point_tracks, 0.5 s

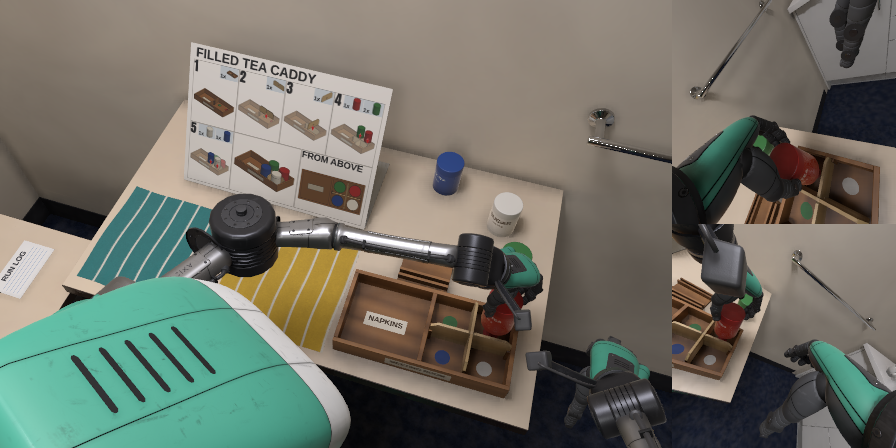R 363 236 900, 0 57 82, 51 -71 49, 96, tips 15 -12 123, 21 106 124, 4 106 125, -13 107 122, -28 104 102. L 293 133 1046, 0 57 82, -89 38 -26, 51, tips 15 -10 124, 24 -75 125, 6 -77 125, -10 -42 56, -22 -42 51. Base. Camera 1072, 0 -57 -82
0: (613.1, 351.6, 0.802)
1: (570.2, 418.4, 0.872)
2: (594.8, 351.9, 0.929)
3: (0.015, -0.012, 0.123)
4: (0.021, 0.106, 0.124)
5: (0.004, 0.106, 0.125)
6: (-0.013, 0.107, 0.122)
7: (-0.028, 0.104, 0.102)
10: (524.9, 265.1, 0.948)
11: (489.9, 310.1, 1.037)
12: (523.9, 292.8, 1.056)
13: (0.015, -0.010, 0.124)
14: (0.024, -0.075, 0.125)
15: (0.006, -0.077, 0.125)
16: (-0.010, -0.042, 0.056)
17: (-0.022, -0.042, 0.051)
base: (0.000, 0.000, 0.000)

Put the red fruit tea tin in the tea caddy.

0: (613.2, 351.7, 0.801)
1: (570.2, 418.4, 0.872)
2: (594.8, 351.9, 0.929)
10: (521.9, 269.8, 0.959)
11: (491.1, 312.1, 1.050)
12: (517.9, 298.4, 1.065)
13: (0.016, -0.024, 0.123)
14: (0.023, -0.068, 0.124)
15: (0.006, -0.070, 0.124)
17: (-0.021, -0.041, 0.051)
